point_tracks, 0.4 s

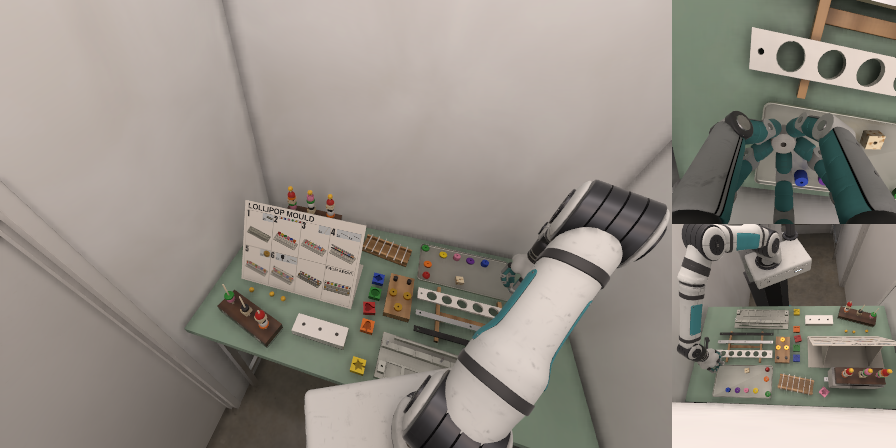R 588 204 907, 0 69 72, -49 -63 60, 20, tips 0 -18 146, 17 -6 146, 10 14 146, -11 15 146, -18 -6 146. Base. Camera 878, 0 -70 -72
0: (531.7, 263.6, 0.821)
1: (518.4, 289.7, 0.895)
2: (507.6, 280.3, 0.920)
3: (0.000, -0.018, 0.146)
4: (0.017, -0.006, 0.146)
5: (0.010, 0.014, 0.146)
6: (-0.011, 0.015, 0.146)
7: (-0.018, -0.006, 0.146)
base: (0.000, 0.000, 0.000)

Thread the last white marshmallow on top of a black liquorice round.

0: (508.8, 260.5, 0.793)
1: (495.0, 286.0, 0.871)
2: (488.3, 279.8, 0.887)
3: (0.000, -0.008, 0.141)
4: (0.003, -0.001, 0.139)
5: (0.001, 0.001, 0.138)
6: (-0.003, 0.004, 0.138)
7: (-0.004, -0.001, 0.138)
